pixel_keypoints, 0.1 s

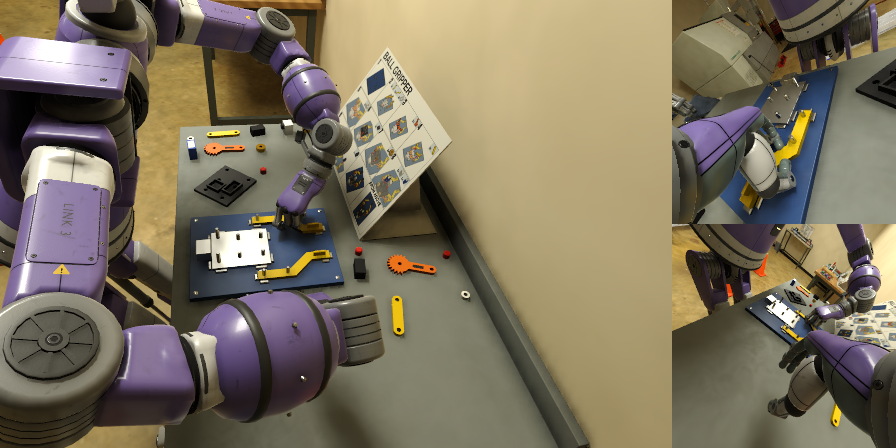R -49 195 705, -10 73 68, -32 -67 67, 50, tips 15 14 125, 23 79 126, 7 80 125, -10 40 66. L -105 3 1017, -13 71 69, 56 -52 64, 7, tips 18 -31 107, 18 -62 108, 6 -45 62, -10 -43 56. Base. Camera 1575, 10 -71 -70

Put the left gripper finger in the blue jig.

R473612500474709502462656498t500500499i500500500r500500499 L457441501456498499451504504t500492496i502509496r500500500
